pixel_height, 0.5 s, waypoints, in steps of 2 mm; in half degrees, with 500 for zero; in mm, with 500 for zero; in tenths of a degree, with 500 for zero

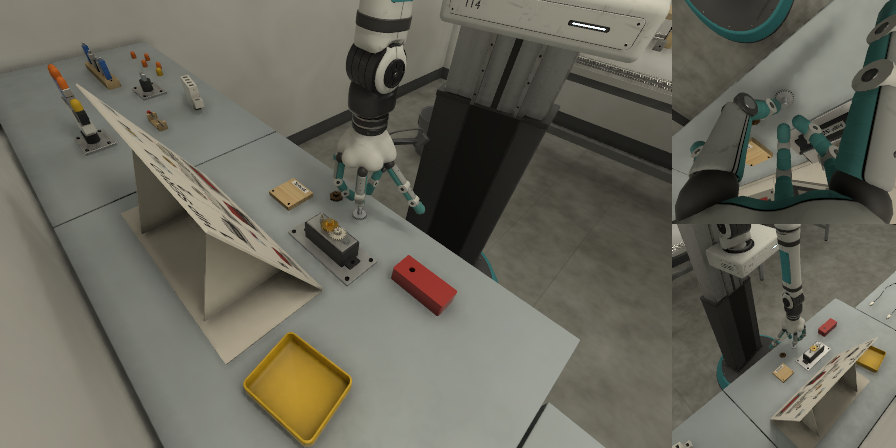R 63 453 515, 0 100 0, -73 0 -68, 22, tips 0 -20 147, 113 -37 129, 11 15 146, -11 15 147, -111 -36 131. Base. Camera 1334, 2 73 69, 100 -3 0

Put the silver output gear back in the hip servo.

R360206422500500500501t500500499i500500500m500500500r500501500l498499498 B500500500
